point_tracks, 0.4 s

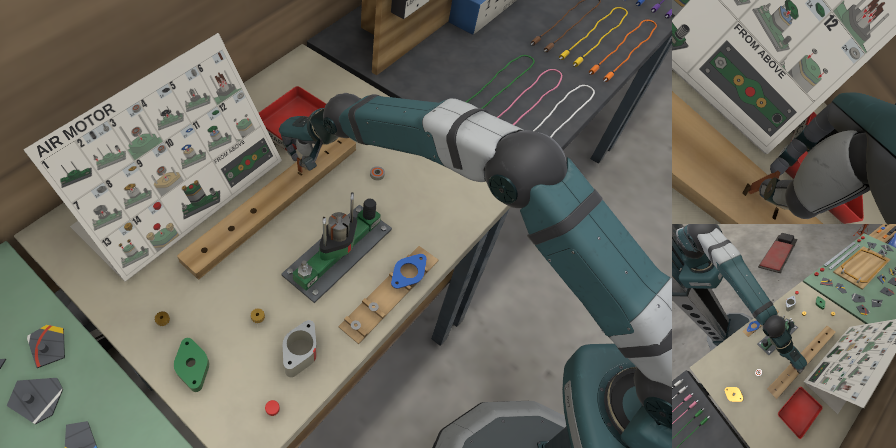R -77 -136 1187, 0 51 86, -73 -59 35, 0, tips 16 36 124, 16 58 125, 7 44 70. Base. Camera 964, 0 -58 -82
0: (294.6, 118.9, 1.084)
1: (301.5, 160.2, 1.183)
2: (294.7, 155.0, 1.190)
3: (0.016, 0.036, 0.124)
4: (0.016, 0.058, 0.125)
5: (0.007, 0.044, 0.070)
base: (0.000, 0.000, 0.000)

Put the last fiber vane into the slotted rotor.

0: (297.1, 118.5, 1.072)
1: (303.6, 160.3, 1.171)
2: (296.8, 154.9, 1.178)
3: (0.016, 0.041, 0.122)
4: (0.016, 0.053, 0.124)
5: (0.007, 0.044, 0.065)
